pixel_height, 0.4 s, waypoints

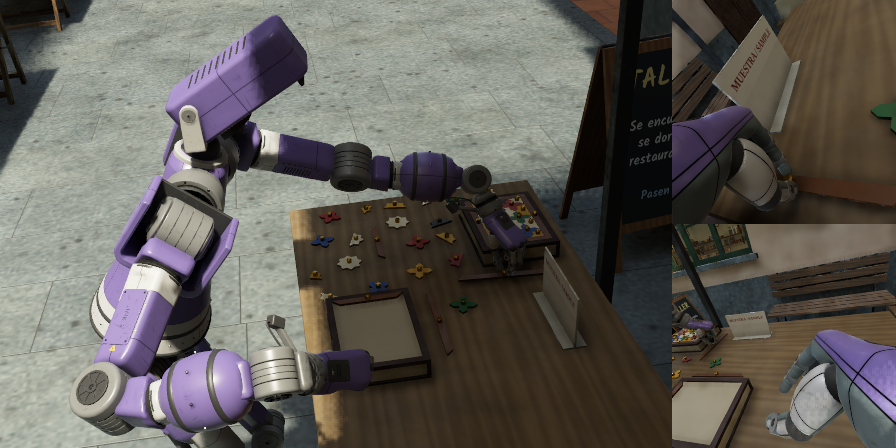R -59 923 1069, -2 70 71, 100 0 2, 15, tips 15 26 124, 15 68 125, 6 44 74, -10 40 66. L 300 1110 1593, 0 100 0, -65 0 76, 0, tips 15 -35 124, 16 -57 126, 7 -44 70, -10 -40 62. Base. Camera 1135, -4 51 86, 100 9 0

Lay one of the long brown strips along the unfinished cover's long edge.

R348366212500500500499t500500500i500500500m500500500r500500500 L500251079500495501499t501491498i501509497m500500495r500499496 B500500500
